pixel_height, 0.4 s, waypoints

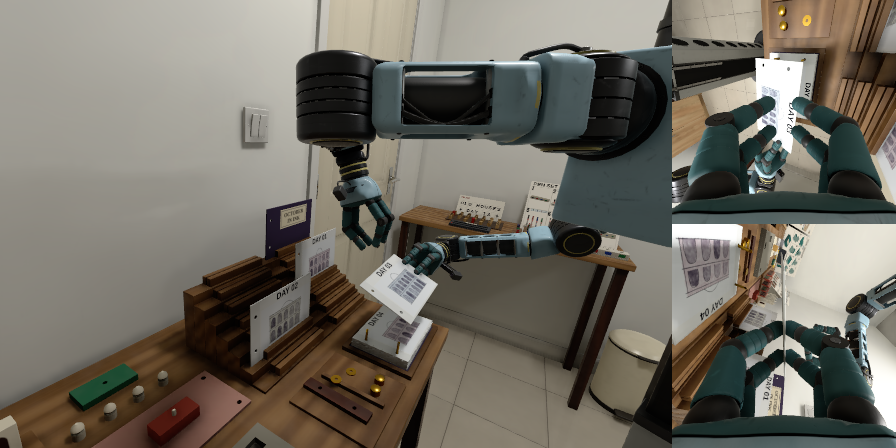R 208 307 720, -66 1 -75, 27 -93 -25, 0, tips 19 -5 130, 19 6 131, -19 6 130, -19 -5 130. L 95 220 646, 34 92 -21, -79 40 47, 16, tips 18 16 131, 19 -17 131, -19 -16 131, -19 17 131. Base. Camera 454, 2 28 96, 100 -8 0

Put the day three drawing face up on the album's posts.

R408280107490502467500t500528480i500460463m500460463r500539464 L372237239531500550484t500496499i500508498m500507498r500492498 B500500500
